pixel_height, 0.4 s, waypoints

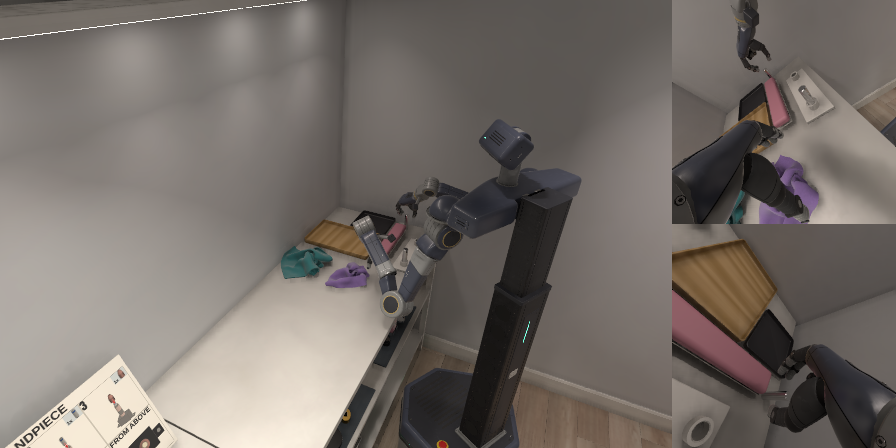R 362 1038 1863, 19 93 30, -84 0 54, 46, tips 15 16 124, 24 77 125, 6 77 125, -10 40 66, -21 39 60. L 177 1055 1518, -1 100 0, -36 0 -93, 96, tips 15 12 123, 21 -106 124, 4 -106 125, -13 -107 122, -28 -104 102. Base. Camera 1179, 1 51 86, 100 -2 0

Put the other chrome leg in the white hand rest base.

R406209119505498497499t500501500i500500500m500499500r500499500l500500499 L372257124 B500500500
